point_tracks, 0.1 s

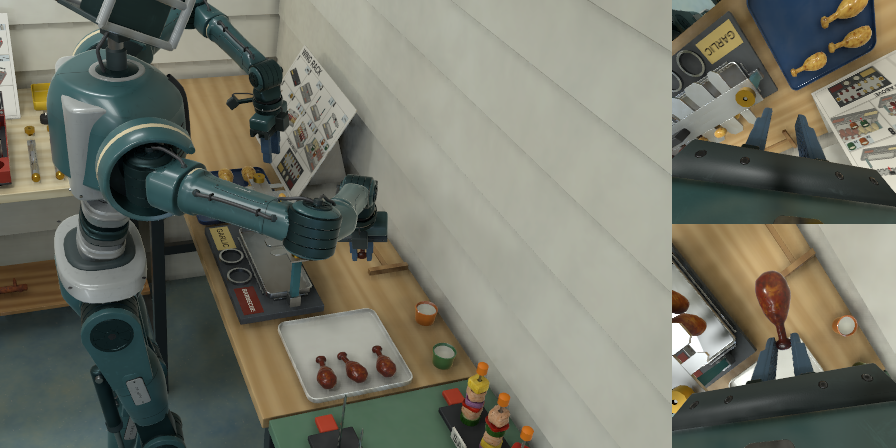R 56 65 1806, 6 62 78, 100 1 -8, 20. L -155 -170 2025, 2 79 61, 38 -57 73, 34. Base. Camera 1209, 9 -82 -56
0: (359.1, 218.4, 1.712)
1: (351.8, 253.2, 1.807)
2: (370.3, 253.4, 1.804)
10: (267.3, 108.6, 1.951)
11: (275.4, 146.7, 2.044)
12: (265.7, 158.0, 2.005)
base: (0.000, 0.000, 0.000)

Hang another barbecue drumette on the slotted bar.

0: (364.4, 211.3, 1.723)
1: (352.7, 249.6, 1.811)
2: (368.4, 244.3, 1.822)
10: (266.8, 120.6, 2.006)
11: (275.3, 158.6, 2.095)
12: (259.4, 166.9, 2.063)
